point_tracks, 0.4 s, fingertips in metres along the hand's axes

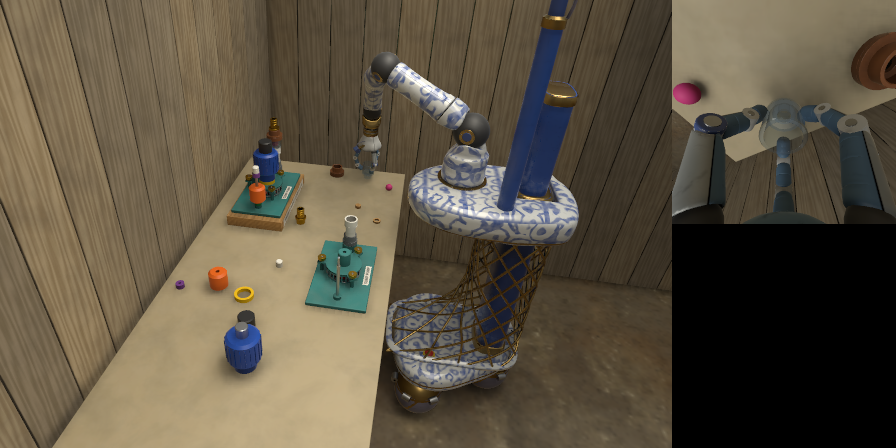R 133 -233 2069, -2 82 57, -36 -54 76, 43, tips 0 -29 146, 25 15 146, -26 14 146. Base. Camera 1042, 3 -82 -57
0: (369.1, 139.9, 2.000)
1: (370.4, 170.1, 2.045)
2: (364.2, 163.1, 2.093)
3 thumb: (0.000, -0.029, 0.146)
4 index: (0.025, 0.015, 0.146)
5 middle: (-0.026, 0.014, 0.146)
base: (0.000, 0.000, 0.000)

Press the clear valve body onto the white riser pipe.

0: (369.5, 134.8, 1.987)
1: (370.0, 164.4, 2.038)
2: (365.3, 159.1, 2.074)
3 thumb: (0.000, -0.004, 0.134)
4 index: (-0.006, -0.003, 0.127)
5 middle: (0.005, -0.003, 0.127)
